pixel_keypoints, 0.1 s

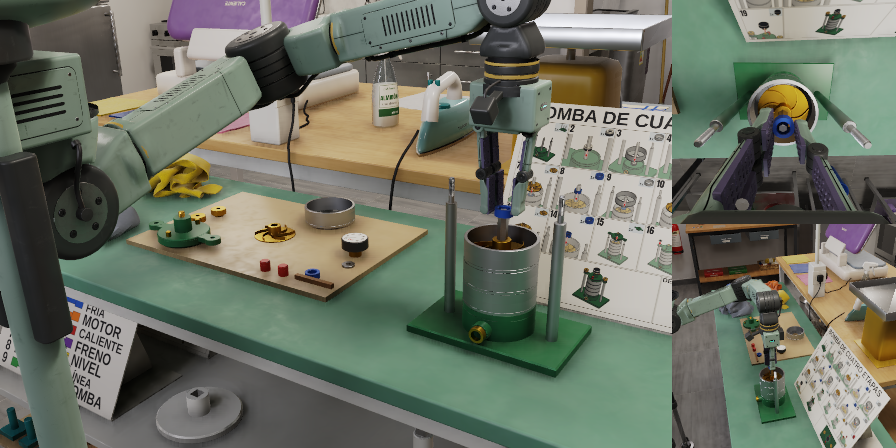R 214 -33 904, 4 93 36, 80 19 -57, 22. Base. Camera 495, -4 -93 -36

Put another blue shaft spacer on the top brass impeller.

R670325502653462501679469504
